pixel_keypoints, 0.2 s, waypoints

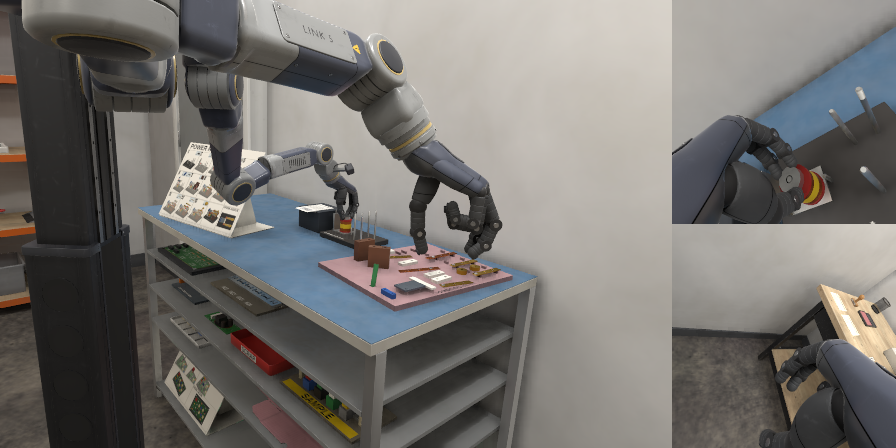R 144 27 602, -3 97 24, 100 3 0, 49, tips 15 14 125, 24 79 126, 6 78 125, -10 40 67, -22 40 60. L 31 -29 1522, -3 96 26, -68 17 -71, 18, tips 18 -31 124, 26 -66 125, 4 -63 125, -10 -43 56, -24 -42 51. Base. Camera 428, 4 -97 -25

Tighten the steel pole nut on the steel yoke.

R619391500582529500638531500t500500500m500499500r500500500l500500499 L510431499506487494511484504t501502499i500497500m500497499r500500500l501500500 B500500500
